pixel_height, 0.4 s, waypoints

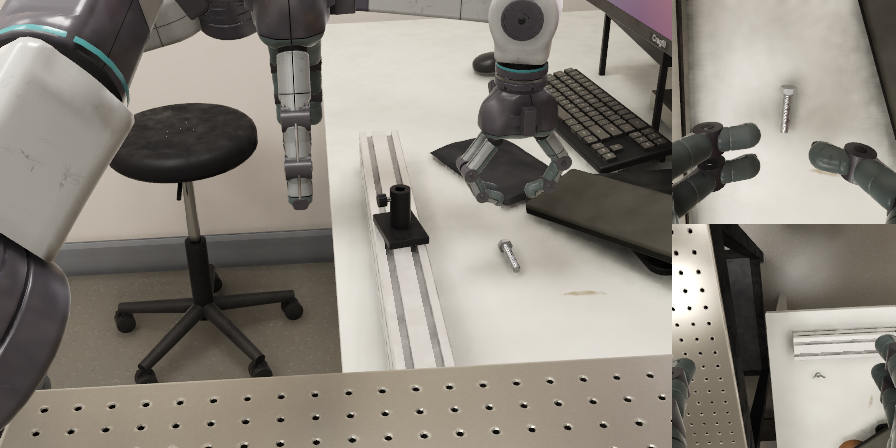R -40 285 636, 0 100 0, -4 0 100, 126, tips 0 -75 146, 12 74 147, -12 74 147. L 196 526 985, -1 100 0, 99 1 15, 31, tips 0 25 129, 12 -23 130, -12 -23 130. Camera 615, -2 49 87, 100 4 0

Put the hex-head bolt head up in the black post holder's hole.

R299142331 L509236034500501499501t500500500i500500501m500500501
